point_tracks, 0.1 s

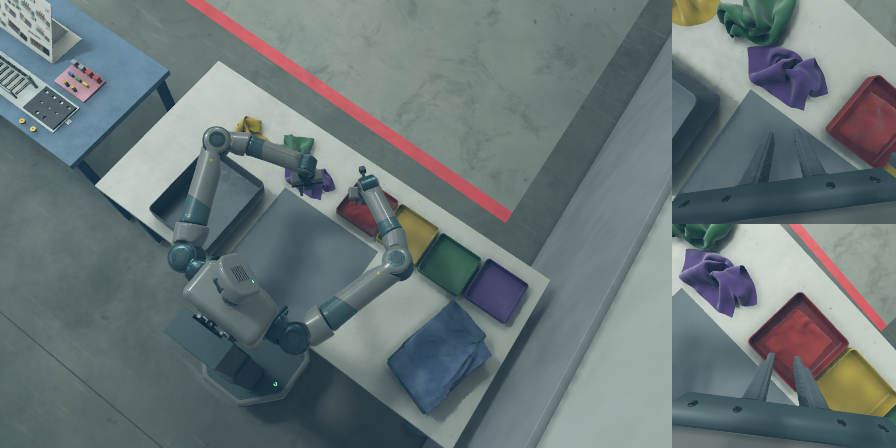R 108 -93 2189, -5 20 98, 100 -2 6, 34. L -123 -137 2187, -5 33 94, 98 -14 10, 35. Base. Camera 2976, 5 -34 -94
0: (363.4, 193.9, 2.072)
1: (354.0, 201.2, 2.188)
2: (366.8, 201.0, 2.191)
10: (305.8, 179.4, 2.074)
11: (312.5, 189.9, 2.190)
12: (299.6, 191.7, 2.184)
base: (0.000, 0.000, 0.000)

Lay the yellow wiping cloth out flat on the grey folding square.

0: (363.0, 193.1, 2.072)
1: (353.8, 200.5, 2.188)
2: (366.6, 200.5, 2.191)
10: (304.6, 179.5, 2.073)
11: (311.2, 190.0, 2.189)
12: (298.4, 192.5, 2.182)
